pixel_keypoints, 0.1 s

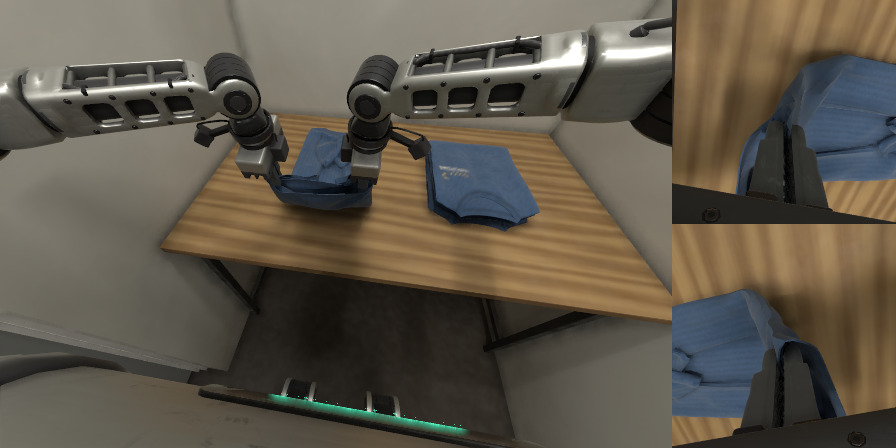R 58 -91 490, 4 40 91, -14 91 -39, 3. L -131 -101 498, 4 40 92, 14 -91 39, 4. Base. Head 8 52. Camera 529, 0 -61 -79

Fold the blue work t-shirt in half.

R531368500526426497525436502 L421364499441421496439431501 E500500
